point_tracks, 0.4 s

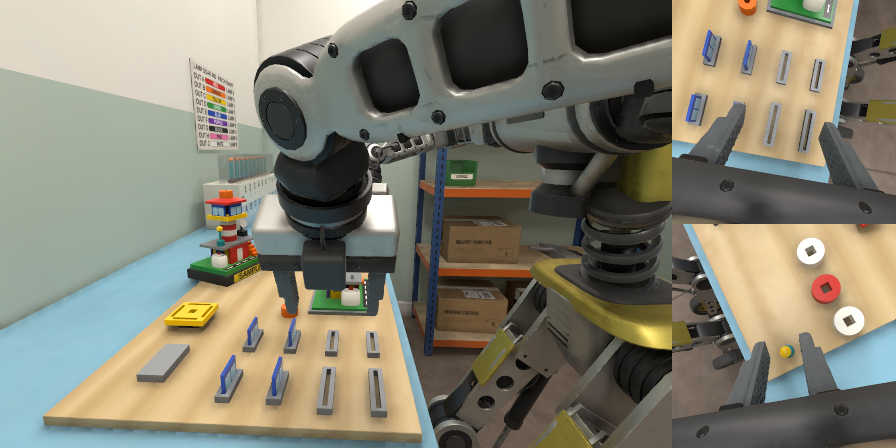R 67 12 855, -16 95 -28, -95 -7 30, 30. L -4 79 340, 3 74 67, 100 1 -5, 72. Base. Camera 274, 0 -98 -22
0: (367.0, 185.1, 0.888)
1: (370.3, 228.2, 0.847)
2: (351.5, 226.8, 0.862)
10: (325.3, 210.6, 0.259)
11: (375.8, 300.4, 0.338)
12: (286.9, 298.3, 0.343)
base: (0.000, 0.000, 0.000)

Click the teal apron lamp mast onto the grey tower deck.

0: (367.3, 186.9, 0.889)
1: (370.7, 230.1, 0.848)
2: (352.0, 228.6, 0.863)
10: (325.6, 210.5, 0.259)
11: (375.8, 300.4, 0.338)
12: (287.0, 298.2, 0.343)
